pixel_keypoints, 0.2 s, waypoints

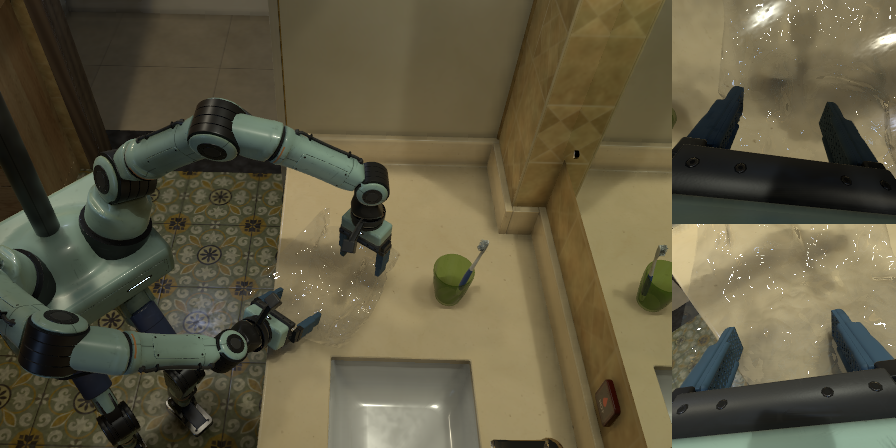R -85 177 1362, 53 -26 81, 80 46 -38, 93. L 58 74 1373, -4 67 74, -81 -46 37, 79. Camera 1961, 1 -64 -77

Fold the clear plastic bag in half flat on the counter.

R424656502438602503481645501 L530498513507536514547571512
